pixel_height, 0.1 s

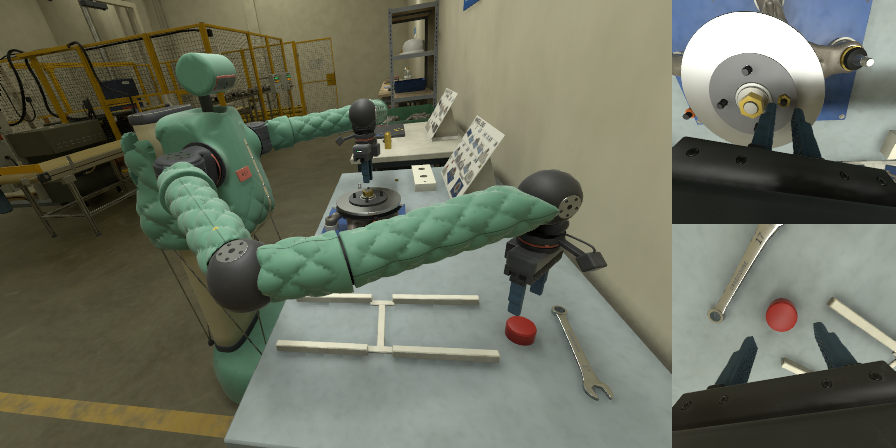R 313 432 451, 0 100 0, -81 0 -58, 72. L 67 343 990, 0 100 0, 42 0 91, 20. Base. Camera 535, -6 45 89, 99 12 0

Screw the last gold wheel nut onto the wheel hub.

R525297103500500500500 L368175192500491500516 B500500500
